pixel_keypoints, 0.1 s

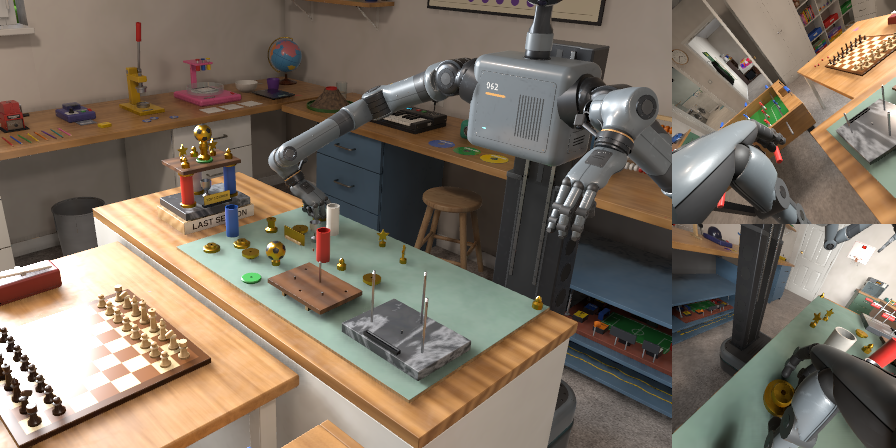R -53 -21 1980, 13 80 59, 76 30 -58, 36, tips 17 10 113, 27 82 114, 6 44 75, -13 40 67. L 437 -8 1141, -2 91 41, 73 -26 63, 96, tips 17 13 122, 29 -106 123, 6 -107 125, -18 -107 121. Base. Camera 799, 2 -91 -40

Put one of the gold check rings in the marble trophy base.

R477442500477486499488493502t500505495i500495495m500500500r500500500 L748398500 B500500500
